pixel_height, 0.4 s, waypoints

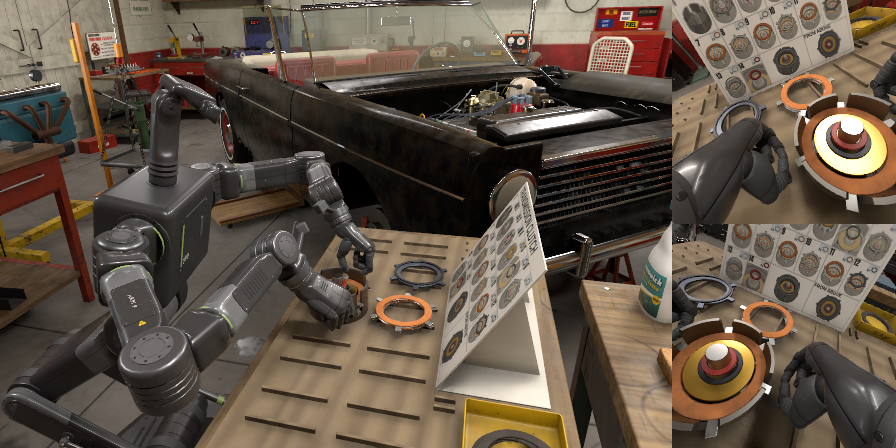R -22 601 875, 0 94 33, 96 9 -27, 0, tips 17 42 106, 19 52 107, 7 44 68, -10 41 61, -21 40 55. L 26 602 1051, -17 95 -28, -96 -9 27, 0, tips 17 -42 106, 19 -50 107, 7 -43 69, -10 -41 61, -21 -41 55. Base. Camera 642, -1 40 92, 100 3 0

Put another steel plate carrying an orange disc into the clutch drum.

R368328037501501489500t501501499i500500500m500500501r500499501l500500501 L384283034493500490500t501499499i500501499m500500500r500500500l500500500 B500500500
